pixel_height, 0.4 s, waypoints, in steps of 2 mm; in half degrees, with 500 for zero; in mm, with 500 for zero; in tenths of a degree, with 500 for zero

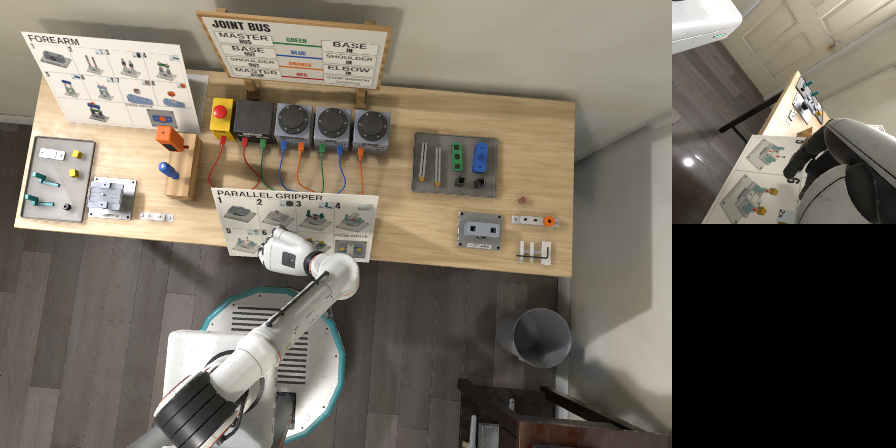R -130 1266 108, -1 94 34, -99 -5 11, 60, tips 21 11 177, 21 122 178, 9 62 105, -14 57 94, -30 55 84. Base. Camera 2205, 0 99 14, 100 0 0

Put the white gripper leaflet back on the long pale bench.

R288256439505498493501t500500500i500500500m500499500r500501499l500500500 B500500500
